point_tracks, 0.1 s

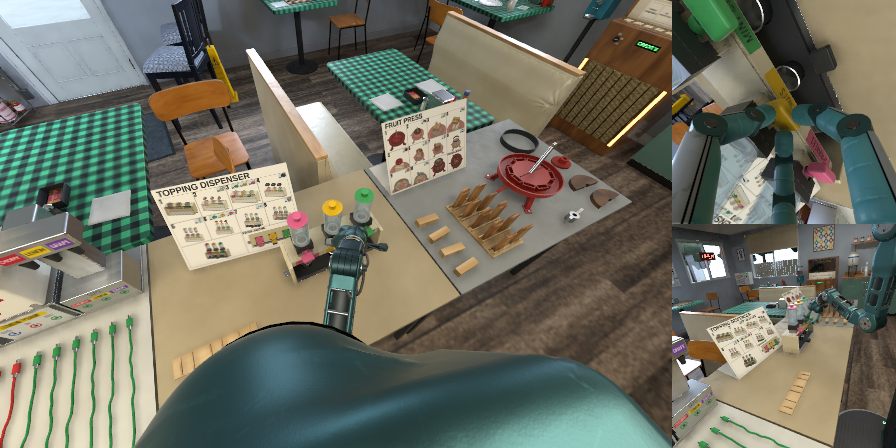R 15 65 798, -21 13 97, -59 77 -23, 19, tips 0 -18 152, 15 9 152, -15 9 152. Base. Head -25 55. Camera 847, 0 -57 -82
0: (350.4, 241.7, 0.682)
1: (343.6, 239.1, 0.802)
2: (336.3, 248.9, 0.793)
3: (0.000, -0.018, 0.152)
4: (0.015, 0.009, 0.152)
5: (-0.015, 0.009, 0.152)
base: (0.000, 0.000, 0.000)
head: (-0.438, 0.959)

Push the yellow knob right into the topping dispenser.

0: (350.0, 241.1, 0.683)
1: (343.2, 238.5, 0.804)
2: (335.9, 248.4, 0.795)
4: (0.015, 0.009, 0.153)
